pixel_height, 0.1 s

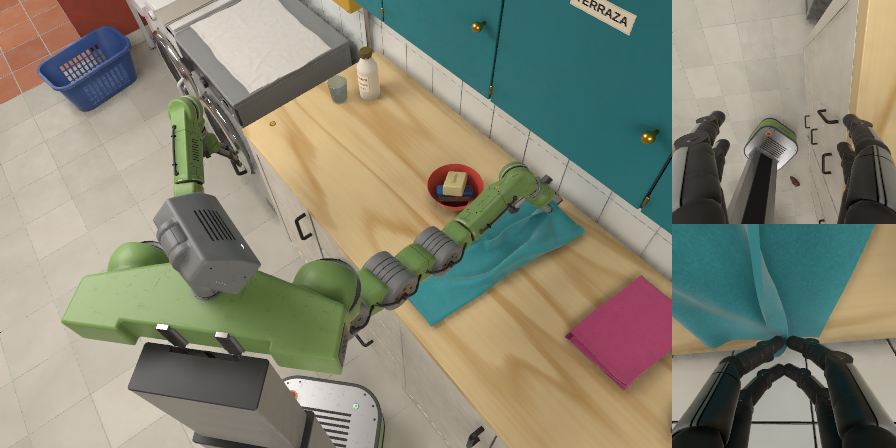R 458 1338 925, 54 80 27, -45 1 89, 1, tips 19 -6 147, 18 11 148, -18 5 148, -18 -6 147. L -550 1221 1057, 0 100 0, 90 0 44, 126, tips 18 74 147, 18 -74 147, -18 -74 147, -18 74 147. Camera 1395, -11 83 55, 99 14 0

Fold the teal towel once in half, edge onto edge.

R548197051499497498499t499510496i500486495m500487494r500512494 L214168174500500500500
